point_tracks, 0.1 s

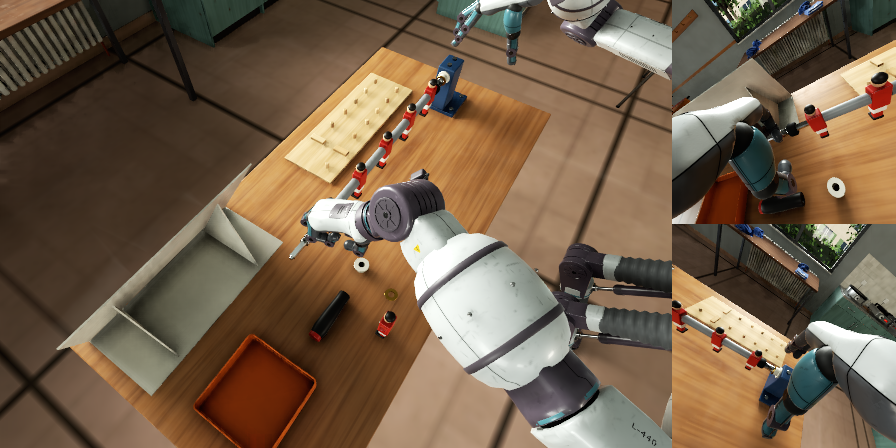R 366 -434 938, -1 54 84, -82 -48 30, 119, tips 21 -14 152, 30 130 154, 6 130 155. L -2 40 767, -3 53 85, 92 35 -19, 21, tips 24 -29 134, 25 -87 136, 9 -54 92. Camera 1619, 1 -54 -84
0: (501.8, -3.6, 0.837)
1: (510.5, 56.9, 0.918)
2: (457.5, 37.6, 0.959)
3: (0.021, -0.014, 0.152)
4: (0.030, 0.130, 0.154)
5: (0.006, 0.130, 0.155)
10: (335.5, 209.4, 0.666)
11: (343.1, 246.5, 0.763)
12: (324.5, 239.2, 0.771)
13: (0.024, -0.029, 0.134)
14: (0.025, -0.087, 0.136)
15: (0.009, -0.054, 0.092)

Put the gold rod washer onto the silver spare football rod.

0: (501.9, -3.7, 0.837)
1: (510.7, 56.9, 0.917)
2: (457.6, 37.5, 0.959)
10: (364.7, 229.5, 0.677)
11: (368.8, 262.3, 0.777)
12: (349.2, 257.7, 0.781)
14: (0.025, -0.087, 0.135)
15: (0.009, -0.054, 0.093)
